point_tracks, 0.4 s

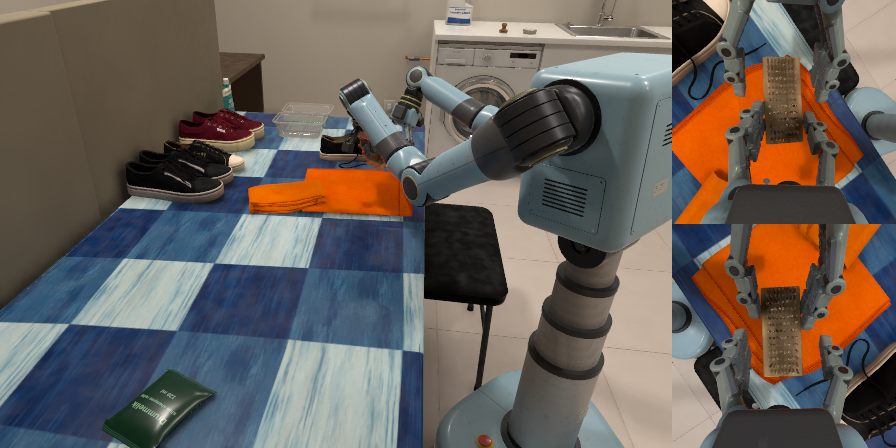R 152 -202 1499, -39 91 12, -77 -39 51, 85. L 128 -191 1467, 34 58 74, 72 34 -60, 50. Camera 1391, 1 -87 -49
0: (403.8, 115.2, 1.485)
1: (402.1, 159.7, 1.473)
2: (372.7, 148.0, 1.526)
10: (367.4, 125.8, 1.379)
11: (389.3, 159.4, 1.446)
12: (370.5, 152.9, 1.488)

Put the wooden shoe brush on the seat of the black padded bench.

0: (403.9, 115.1, 1.485)
1: (393.5, 156.2, 1.488)
2: (381.0, 151.2, 1.511)
10: (367.4, 125.7, 1.379)
11: (388.1, 158.9, 1.449)
12: (371.7, 153.3, 1.485)
